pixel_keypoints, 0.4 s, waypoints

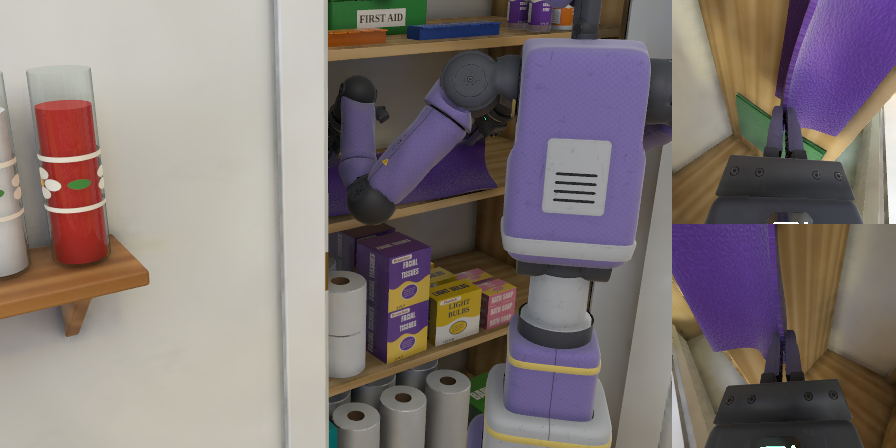R 287 -183 1576, -38 47 80, -39 -86 32, 3. L -16 -128 1447, -31 59 74, 44 78 -44, 3. Camera 1357, 0 -94 -34

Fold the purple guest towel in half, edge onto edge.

R662325504633379505630369503 L511342504492410505488400503
